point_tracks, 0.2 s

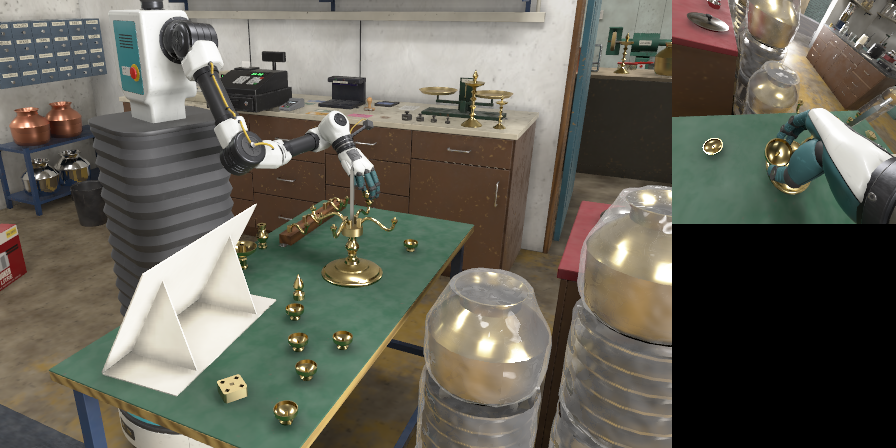R 97 -91 1675, 23 89 40, 43 28 -86, 40, tips 17 16 125, 25 71 126, 6 70 125, -10 43 56, -22 42 51. Base. Camera 740, -1 -93 -37
0: (359.4, 153.5, 1.626)
1: (363.2, 189.5, 1.700)
2: (373.0, 194.2, 1.649)
3: (0.017, 0.016, 0.125)
4: (0.025, 0.071, 0.126)
5: (0.006, 0.070, 0.125)
6: (-0.010, 0.043, 0.056)
7: (-0.022, 0.042, 0.051)
base: (0.000, 0.000, 0.000)

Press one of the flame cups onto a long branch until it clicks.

0: (359.4, 154.2, 1.626)
1: (362.5, 189.8, 1.704)
2: (373.6, 195.3, 1.646)
3: (0.017, 0.012, 0.125)
4: (0.025, 0.077, 0.126)
5: (0.006, 0.076, 0.125)
6: (-0.010, 0.042, 0.056)
7: (-0.021, 0.041, 0.051)
